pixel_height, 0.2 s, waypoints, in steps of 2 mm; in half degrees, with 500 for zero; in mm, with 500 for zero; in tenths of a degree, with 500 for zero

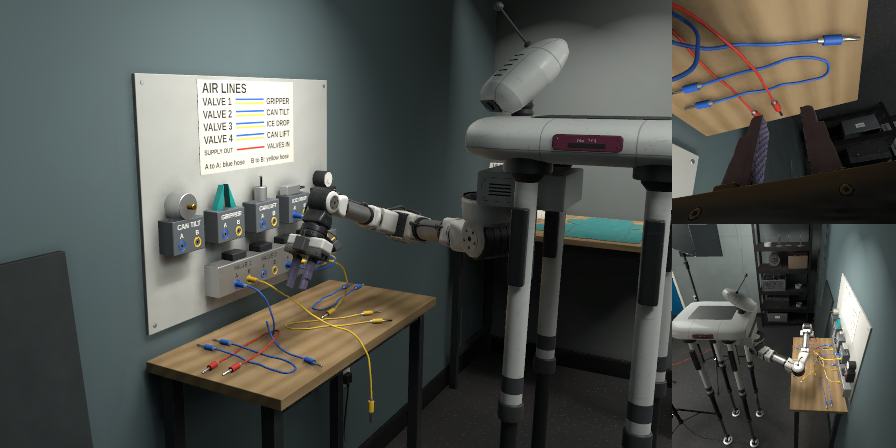R -97 460 1587, -29 87 -40, 82 1 -58, 30. Base. Camera 1491, 0 19 98, 100 0 0

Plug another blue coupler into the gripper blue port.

R302289511500468500500
